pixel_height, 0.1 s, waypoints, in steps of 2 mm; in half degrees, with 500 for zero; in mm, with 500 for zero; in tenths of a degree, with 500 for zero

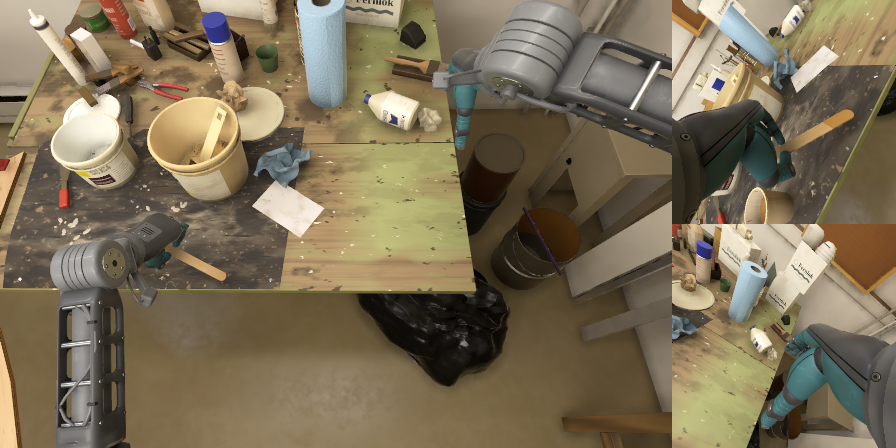R 170 478 438, 0 100 0, 1 0 100, 96, tips 15 -12 123, 21 106 124, 4 106 125, -13 107 122. L -349 709 311, -22 97 11, -45 0 -90, 6, tips 18 -31 107, 18 -60 108, 6 -45 62, -10 -43 56. Base. Camera 1587, -3 89 46, 100 4 0

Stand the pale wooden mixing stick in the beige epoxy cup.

R455111555 L150238464511498524494t500498497i501506497m500500500r500501500 B500500500
